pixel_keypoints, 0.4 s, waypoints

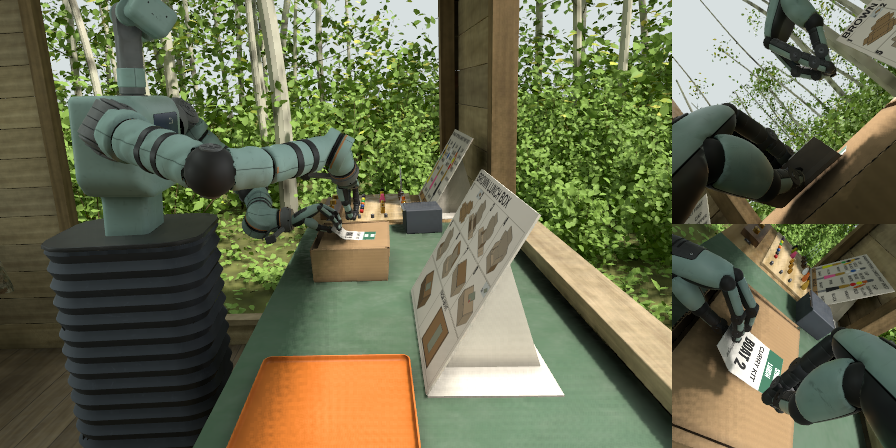R 33 -19 1267, 8 95 32, 33 -33 88, 0, tips 11 41 102, 17 37 104, 4 40 104. L 1 12 1365, 84 54 6, -54 81 24, 0, tips 13 -36 104, 17 -44 105, 4 -45 105. Base. Camera 434, -6 -97 -24

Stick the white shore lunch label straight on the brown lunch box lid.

R509411500t507528482i498481488m501489493 L458471499498509499504494498t502487495i499509496m500504498 B500501500
